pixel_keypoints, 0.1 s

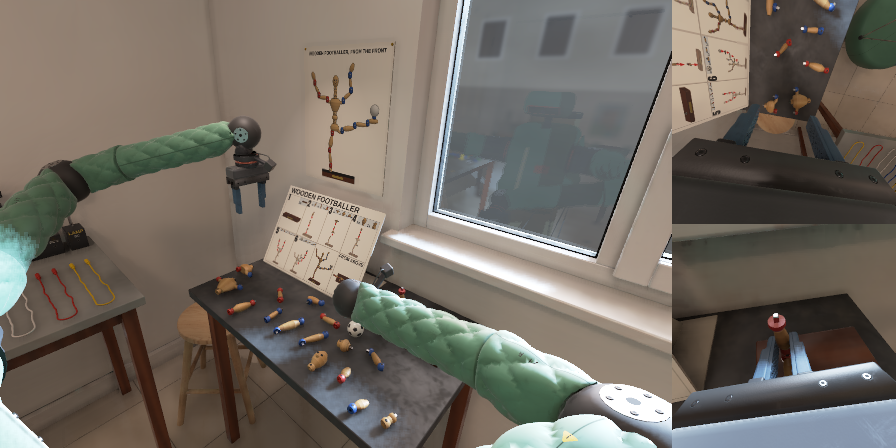R 174 216 902, 66 23 71, 70 16 -70, 16. L -249 -52 978, -2 92 40, -70 27 -66, 66. Camera 630, 2 -92 -39

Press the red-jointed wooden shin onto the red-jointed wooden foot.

R537616502560618496566622508 L411411500
